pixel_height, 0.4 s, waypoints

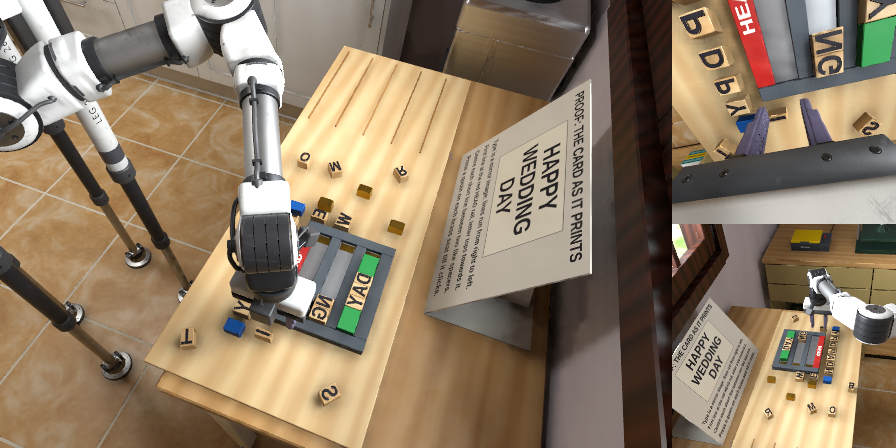R -51 645 259, 0 100 1, 94 0 -34, 40. Base. Camera 710, 6 82 56, 100 -7 0

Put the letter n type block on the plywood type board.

R322294064 B500500500
